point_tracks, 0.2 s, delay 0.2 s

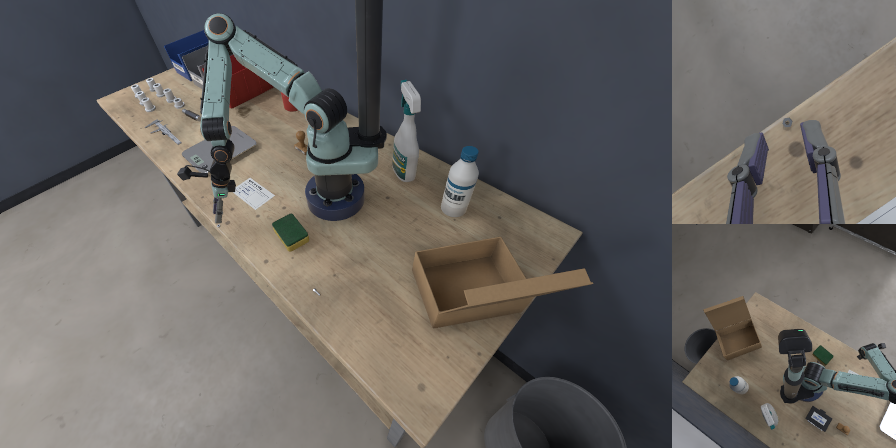R -325 -29 898, -29 72 63, -38 -70 61, 26. Camera 701, -8 -63 -77
0: (219.5, 177.1, 0.822)
1: (217.9, 218.1, 0.884)
2: (215.1, 206.7, 0.912)

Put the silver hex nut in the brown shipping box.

0: (219.1, 187.8, 0.844)
1: (217.0, 226.6, 0.907)
2: (215.0, 214.9, 0.936)
